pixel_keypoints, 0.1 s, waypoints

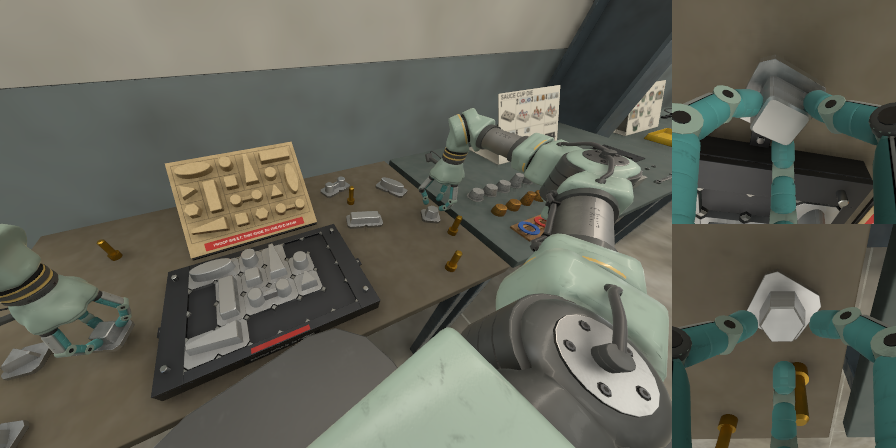R 330 -73 738, -1 73 69, 99 11 -11, 42, tips 0 -29 146, 25 14 146, -24 14 147. L -459 207 443, -1 73 69, -91 -29 29, 33, tips 0 24 145, 21 -12 146, -21 -13 146. Base. Camera 492, 0 -73 -69

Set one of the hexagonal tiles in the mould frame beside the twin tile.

R611417500589464500608467500t500500500i500500500m500500500 L249572400292624413307634426t500473485i467519477m533520476 B500500500
